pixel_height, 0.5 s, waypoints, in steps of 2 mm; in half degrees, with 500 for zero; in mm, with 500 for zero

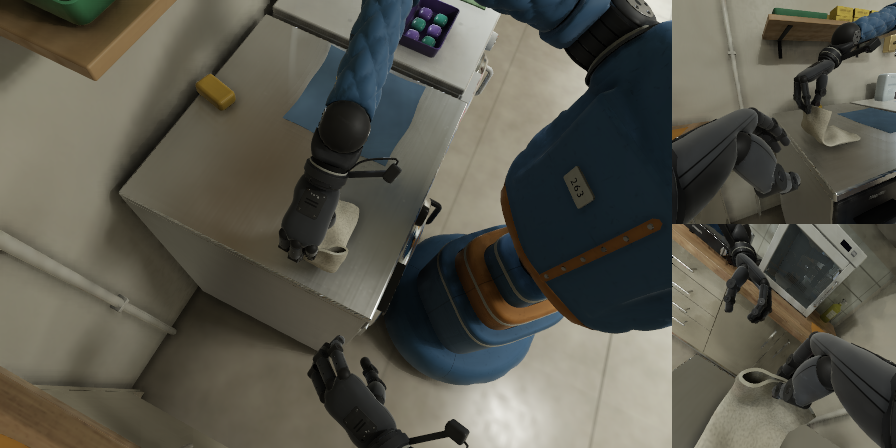R 15 645 227, -5 99 -9, -44 -10 -89, 0, tips 17 34 125, 24 52 125, 6 50 125, -13 48 121. L 87 675 60, 3 74 67, 84 34 -42, 42, tips 17 -18 124, 26 -76 124, 6 -76 124, -15 -76 121. Camera 1618, 9 92 39, 100 -9 0

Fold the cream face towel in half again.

R312236484495499503499t505537482i498477489m500489494r500500500 L350355472501500500501t500500500i500500500m500500500r500500500
